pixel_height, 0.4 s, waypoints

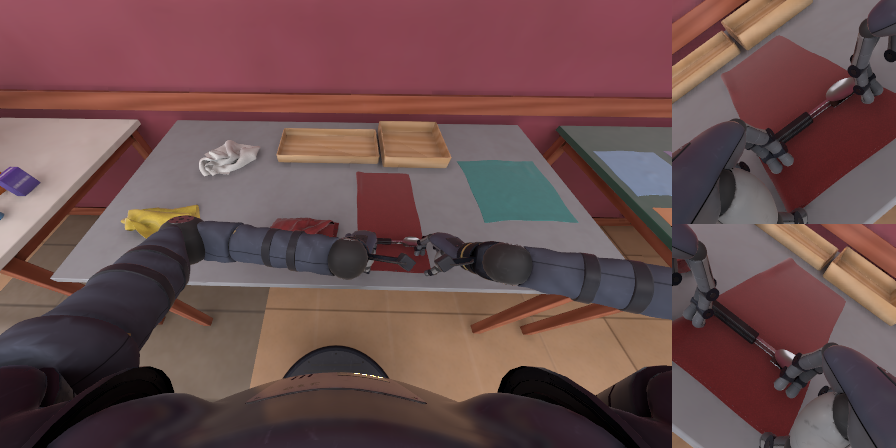R 238 549 269, -17 98 -3, -13 0 99, 43, tips 15 17 125, 24 76 126, 6 76 125, -10 40 66, -21 39 60. L 89 547 273, 17 98 -4, -21 0 -98, 43, tips 15 -18 124, 24 -76 126, 7 -76 125, -10 -40 66, -21 -39 60. Base. Head 0 54. Camera 585, 0 81 58, 100 0 0

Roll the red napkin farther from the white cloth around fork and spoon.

R421263016502500500499t500500500i500499500m500500500r500500500l501500500 L367261018502500500501t500499500i500500500m500499500r500500501l500500500 B500500500
